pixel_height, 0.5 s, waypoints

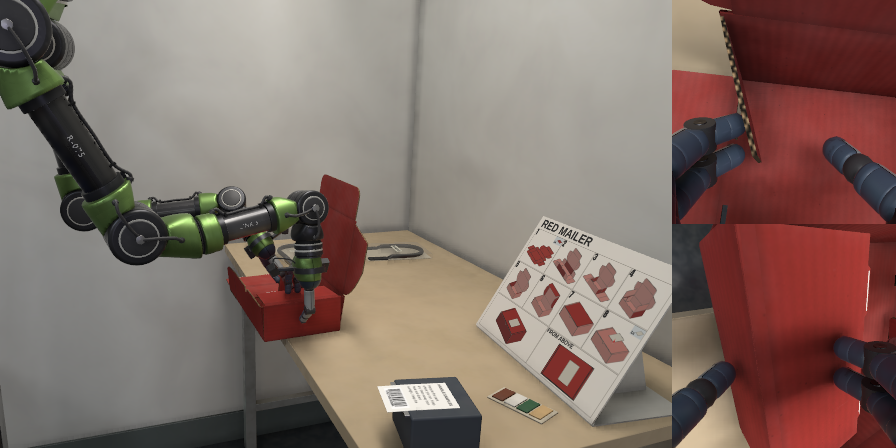R -75 478 1210, -19 86 47, -33 -50 80, 66, tips 0 -42 146, 12 41 147, -12 41 146. L -123 493 1401, 48 86 20, 40 -1 -92, 52, tips 0 35 145, 12 -33 146, -12 -34 146. Base. Camera 553, 0 24 97, 100 -2 0

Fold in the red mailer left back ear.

R297303070498500499484t500501500i500489500m500497500 L283270067497510510501t500500500i500499500 B500500500
